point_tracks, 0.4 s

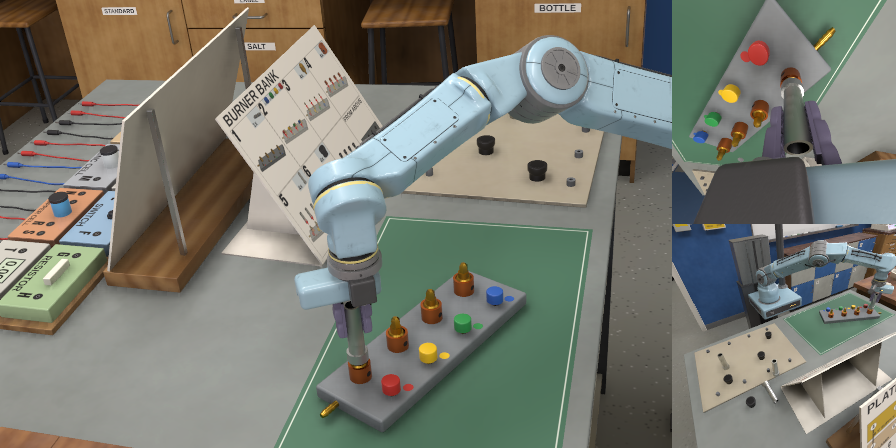R 34 131 1219, 11 85 52, -97 20 -12, 22. Base. Camera 860, -11 -85 -52
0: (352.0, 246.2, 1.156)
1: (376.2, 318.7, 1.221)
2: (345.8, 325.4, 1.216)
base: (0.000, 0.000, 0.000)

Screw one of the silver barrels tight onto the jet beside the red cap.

0: (352.0, 248.9, 1.155)
1: (373.2, 324.3, 1.215)
2: (349.0, 325.0, 1.219)
